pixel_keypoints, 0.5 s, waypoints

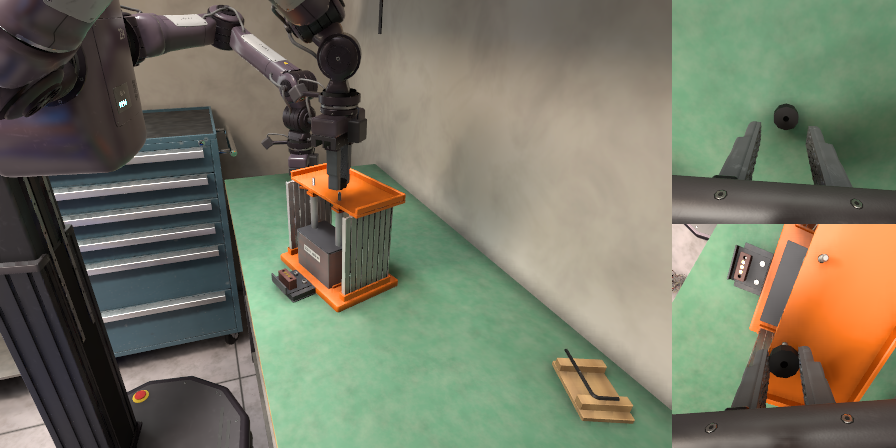R 6 -80 743, 0 89 46, 48 -41 78, 25. L -91 -82 1125, 0 89 46, 10 -46 88, 40. Base. Camera 1329, 0 -89 -46

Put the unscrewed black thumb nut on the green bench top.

R505328480498436484509426479 L464391500 B500500500
